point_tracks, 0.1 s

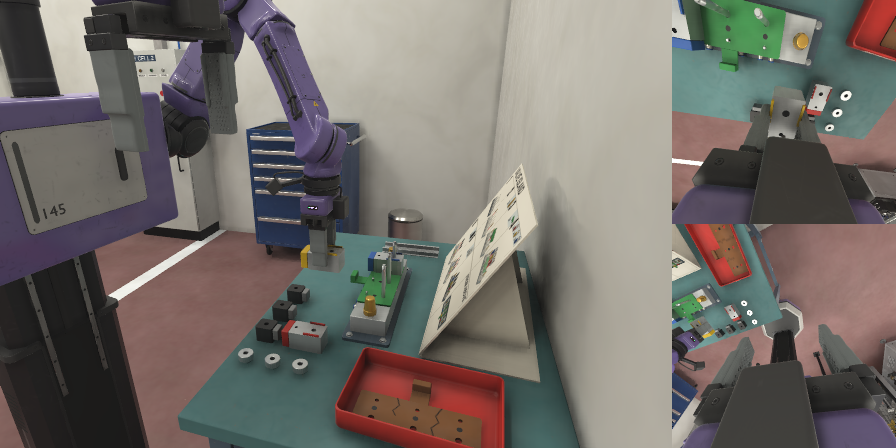R -138 -86 362, 2 94 35, -47 32 -82, 94. L -23 57 764, 2 94 35, -30 33 -89, 38. Base. Camera 468, -2 -94 -35
0: (157.8, -28.1, 0.319)
1: (225.2, 119.8, 0.408)
2: (123.7, 135.6, 0.315)
10: (321.0, 192.1, 0.723)
11: (317.8, 259.6, 0.739)
12: (327.7, 247.3, 0.790)
base: (0.000, 0.000, 0.000)

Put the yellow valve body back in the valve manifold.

0: (158.5, -27.8, 0.320)
1: (225.6, 119.9, 0.409)
2: (124.3, 135.6, 0.315)
10: (342.3, 177.2, 0.738)
11: (339.1, 243.0, 0.757)
12: (346.6, 233.1, 0.803)
